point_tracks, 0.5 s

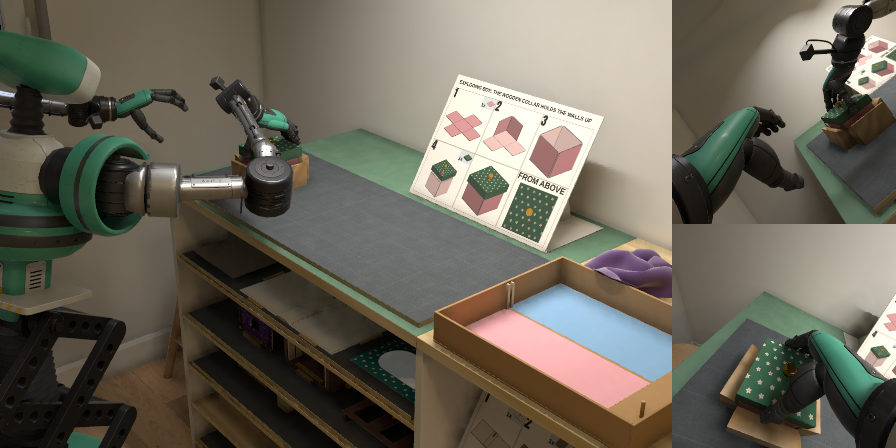R -163 -188 2262, -4 74 67, 79 -39 48, 96, tips 16 -15 121, 21 108 123, 4 107 125, -12 107 121, -28 102 104. L -406 -250 2292, 72 50 49, -62 77 12, 83, tips 15 2 124, 21 -96 125, 4 -96 125, -13 -96 122, -28 -97 106. Base. Camera 872, -2 -91 -42
0: (267.6, 104.9, 2.181)
1: (247.9, 154.1, 2.234)
2: (287.2, 137.5, 2.289)
3: (0.016, -0.015, 0.121)
4: (0.021, 0.108, 0.123)
5: (0.004, 0.107, 0.125)
6: (-0.012, 0.107, 0.121)
7: (-0.028, 0.102, 0.104)
10: (129.7, 93.9, 2.234)
11: (157.4, 137.9, 2.299)
12: (182.5, 104.9, 2.286)
13: (0.015, 0.002, 0.124)
14: (0.021, -0.096, 0.125)
15: (0.004, -0.096, 0.125)
16: (-0.013, -0.096, 0.122)
17: (-0.028, -0.097, 0.106)
base: (0.000, 0.000, 0.000)

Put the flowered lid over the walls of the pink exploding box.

0: (267.2, 101.7, 2.178)
1: (247.5, 151.0, 2.230)
2: (286.9, 134.6, 2.286)
3: (0.016, -0.017, 0.121)
4: (0.021, 0.110, 0.122)
5: (0.004, 0.108, 0.124)
6: (-0.012, 0.108, 0.121)
7: (-0.028, 0.104, 0.102)
10: (129.9, 93.9, 2.234)
11: (157.5, 138.0, 2.299)
12: (182.8, 104.9, 2.286)
13: (0.015, 0.003, 0.124)
17: (-0.028, -0.097, 0.107)
